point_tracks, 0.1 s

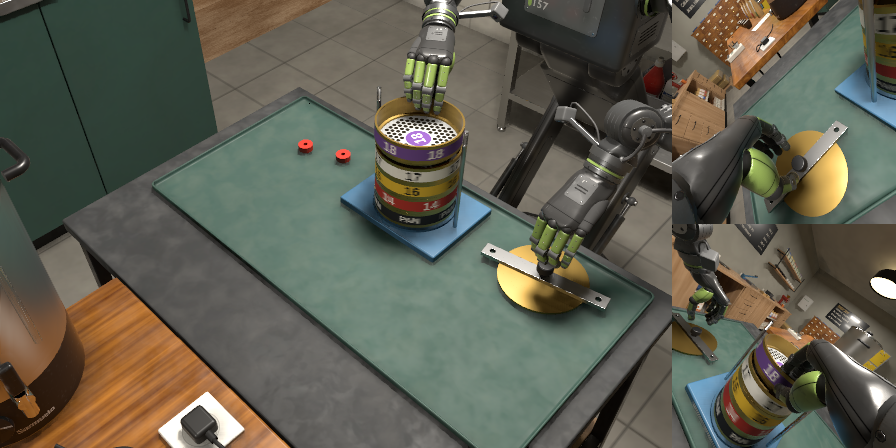R 174 -209 1209, -9 95 28, -22 26 -94, 0, tips 16 41 123, 21 55 125, 3 52 125, -12 55 121, -27 66 109. L 348 34 1100, 3 71 70, 78 -45 42, 34, tips 15 -22 124, 21 -71 125, 4 -71 125, -13 -72 122, -27 -74 109. Camera 899, -3 -71 -70
0: (443.0, 34.2, 1.175)
1: (434.0, 103.9, 1.218)
2: (433.1, 105.0, 1.200)
3: (0.016, 0.041, 0.123)
4: (0.021, 0.055, 0.125)
5: (0.003, 0.052, 0.125)
6: (-0.012, 0.055, 0.121)
7: (-0.027, 0.066, 0.109)
10: (567.4, 188.4, 1.016)
11: (562.8, 236.5, 1.111)
12: (541.1, 252.1, 1.088)
13: (0.015, -0.022, 0.124)
14: (0.021, -0.071, 0.125)
15: (0.004, -0.071, 0.125)
16: (-0.013, -0.072, 0.122)
17: (-0.027, -0.074, 0.109)

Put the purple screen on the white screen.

0: (442.6, 36.4, 1.179)
1: (433.6, 105.9, 1.221)
2: (432.7, 106.9, 1.202)
3: (0.015, 0.058, 0.116)
4: (0.020, 0.044, 0.120)
5: (0.004, 0.046, 0.122)
6: (-0.012, 0.053, 0.120)
10: (567.7, 188.4, 1.016)
11: (563.2, 236.6, 1.111)
12: (541.4, 252.3, 1.088)
16: (-0.013, -0.071, 0.121)
